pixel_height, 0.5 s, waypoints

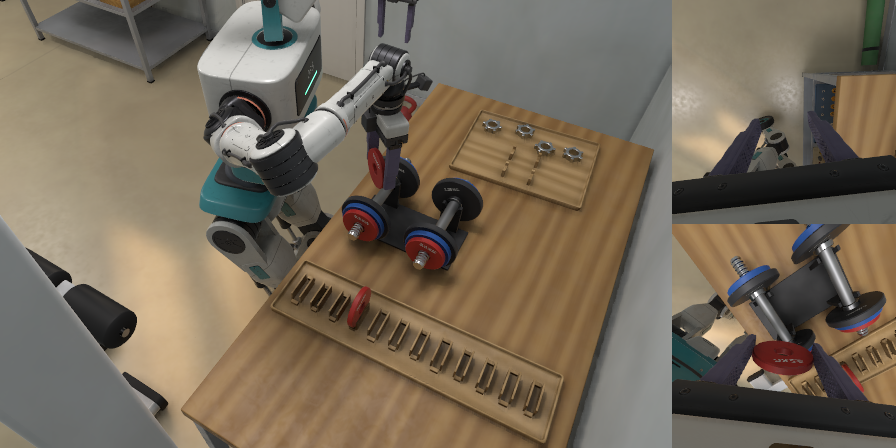R 87 783 829, -1 100 -1, 32 0 -95, 88. L 167 830 1474, 0 100 0, 91 0 -41, 75. Base. Camera 988, -1 76 65, 100 1 0

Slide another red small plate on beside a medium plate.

R412124204501434499490 L393034158500500500500 B500500500
